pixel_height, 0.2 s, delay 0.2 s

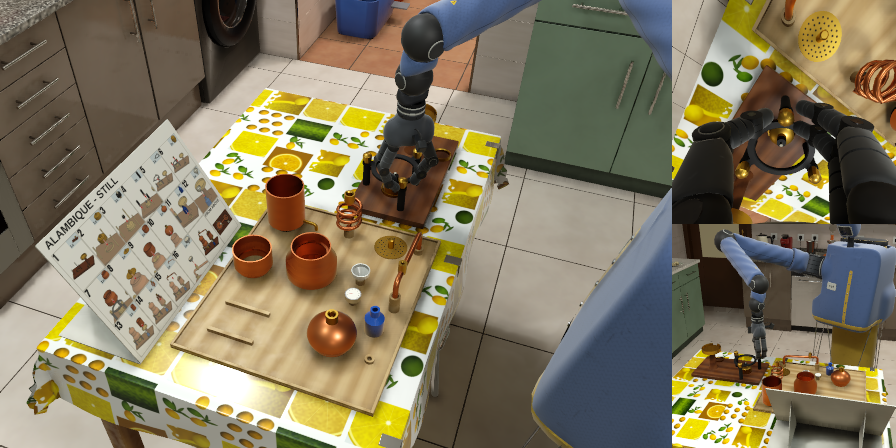R 161 935 1184, 0 100 0, -98 0 -20, 27, tips 0 -26 177, 15 25 178, -15 24 178. Base. Camera 1046, 0 67 74, 100 0 0

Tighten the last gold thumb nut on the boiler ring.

R403177111500419500501t500500500i500500500m500501500
